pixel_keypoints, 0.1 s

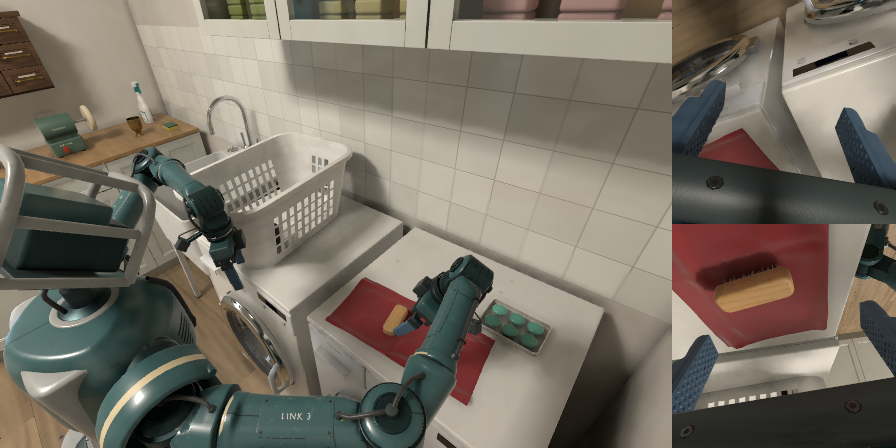R 176 208 782, -36 54 76, -60 50 -63, 110. L -243 119 842, 17 79 59, -18 -57 80, 86. Camera 1614, -7 -81 -58

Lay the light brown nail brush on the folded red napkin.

R602605426589615434559672431 L385515500
